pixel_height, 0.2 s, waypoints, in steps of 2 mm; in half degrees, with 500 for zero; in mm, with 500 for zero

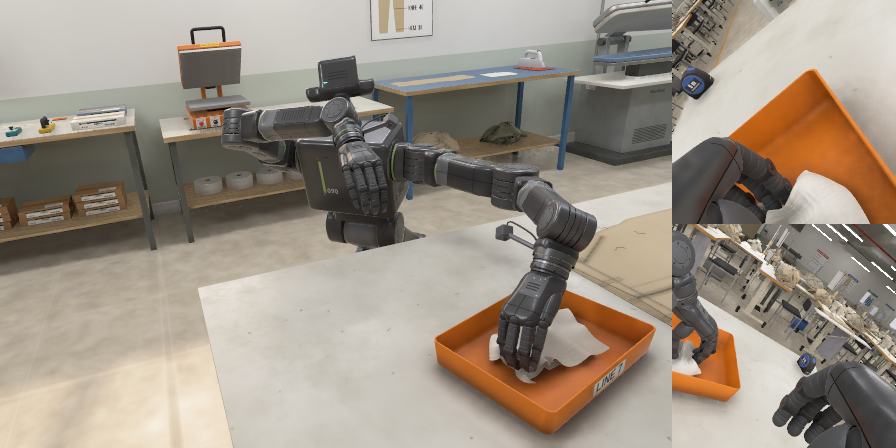R 58 354 909, 14 93 -34, 17 -36 -92, 36, tips 15 21 124, 21 72 126, 4 73 125, -13 74 121, -28 75 109. L 271 537 672, 2 100 -9, 76 4 65, 26, tips 15 -26 124, 22 -64 126, 4 -70 126, -14 -70 123, -28 -82 111. Camera 1407, -2 39 92, 100 6 0

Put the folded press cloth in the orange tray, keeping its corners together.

R376205526500500500501t500499500i500501499m500500500l500500500 L517354434501500499532t501517500i497478497m500490498r501495499l500499499
